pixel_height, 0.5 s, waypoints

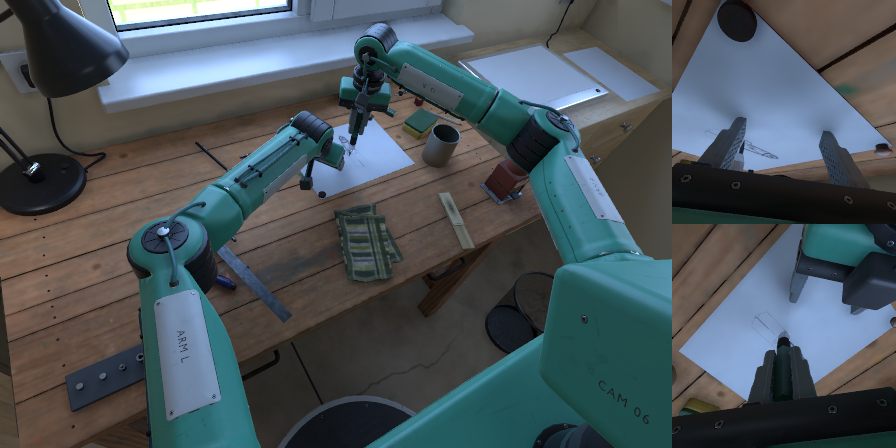R 136 599 735, 0 100 1, -100 0 3, 14. L 68 681 699, 22 83 52, -92 0 39, 79. Base. Camera 699, 11 80 59, 99 -14 0

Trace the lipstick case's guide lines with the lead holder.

R357130098499500499486 L323160013499500500501 B500500500
